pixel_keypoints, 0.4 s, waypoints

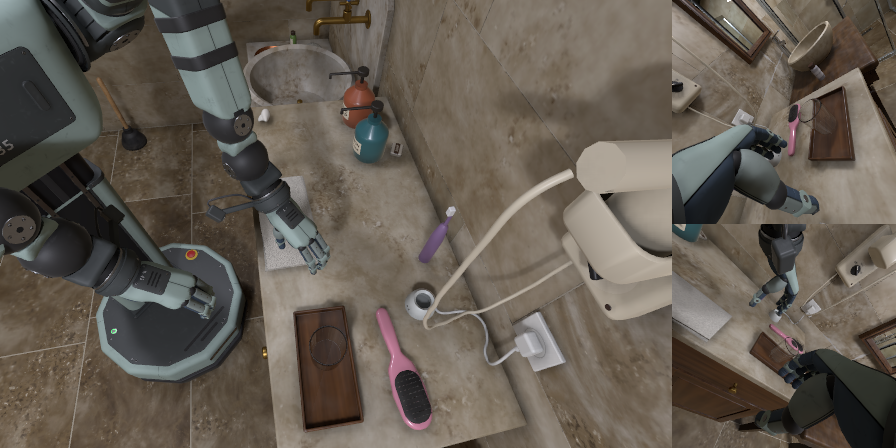R -238 121 564, -3 53 85, 99 11 -3, 50, tips 12 8 105, 18 71 106, 4 71 105, -10 71 102. L -70 59 641, 1 59 80, -79 -49 37, 70, tips 13 1 105, 18 -80 105, 4 -82 105, -11 -82 102. Camera 737, 7 -53 -84

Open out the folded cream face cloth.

R364527636363575609404575618t500500500i500500500m500500500r500500500 L442444613434488592465517605t500497500i500503500m500502500r500506500
